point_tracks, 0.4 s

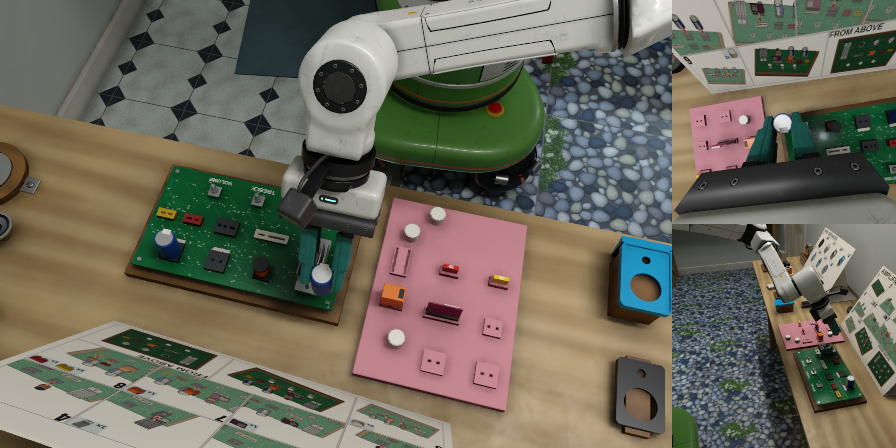R -13 51 653, -11 82 57, -97 -21 12, 24. Camera 1499, -1 -46 -89
0: (334.9, 174.7, 0.585)
1: (342.3, 275.1, 0.650)
2: (303.2, 266.2, 0.655)

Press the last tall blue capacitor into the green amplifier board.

0: (246.4, 153.0, 0.621)
1: (251.8, 248.1, 0.688)
2: (235.0, 244.2, 0.690)
